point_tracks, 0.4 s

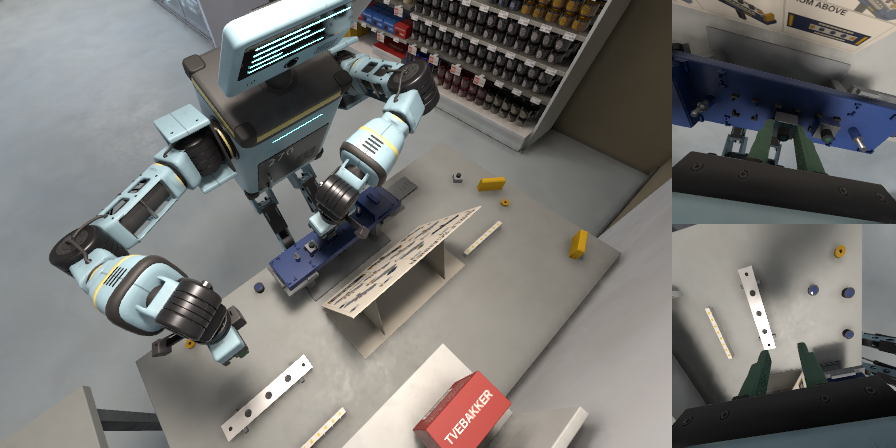R -204 245 631, 7 56 83, -63 -62 47, 38. L -20 16 836, -11 36 93, -77 56 -31, 29. Base. Camera 887, -7 -56 -83
0: (212.5, 325.2, 0.532)
1: (242.7, 353.0, 0.617)
2: (229.2, 330.7, 0.644)
10: (332.1, 211.8, 0.725)
11: (320.7, 234.1, 0.829)
12: (334.5, 224.0, 0.844)
base: (0.000, 0.000, 0.000)

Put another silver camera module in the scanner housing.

10: (332.8, 215.0, 0.735)
11: (325.4, 233.7, 0.843)
12: (331.0, 229.5, 0.849)
